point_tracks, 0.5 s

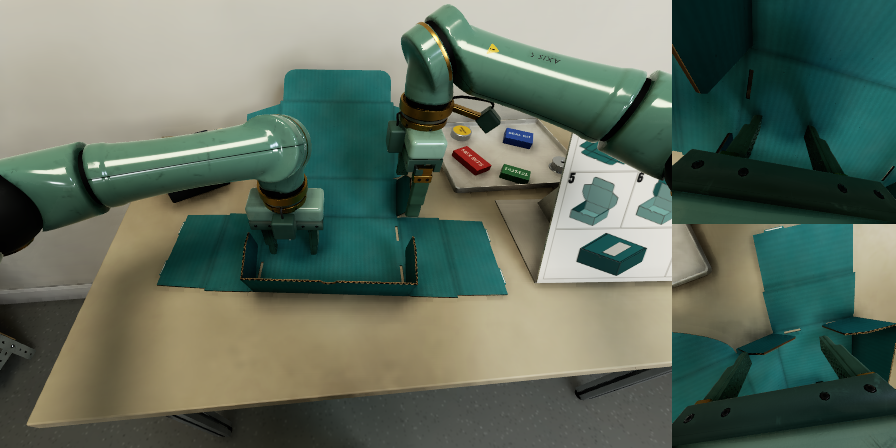R 120 -61 519, 0 69 73, 0 73 -69, 96. L -74 39 544, 0 64 77, 100 1 -1, 60. Base. Head 0 50. Camera 456, 0 -64 -77
0: (421.4, 119.9, 0.431)
1: (401.5, 165.7, 0.558)
2: (412.6, 210.6, 0.479)
10: (284.0, 196.9, 0.452)
11: (315.4, 245.4, 0.544)
12: (270.0, 244.9, 0.545)
base: (0.000, 0.000, 0.000)
head: (0.001, 0.873)

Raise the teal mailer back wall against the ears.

0: (421.6, 123.1, 0.428)
1: (401.9, 171.1, 0.553)
2: (413.2, 215.0, 0.471)
10: (284.3, 202.4, 0.462)
11: (315.2, 249.1, 0.554)
12: (270.4, 249.1, 0.554)
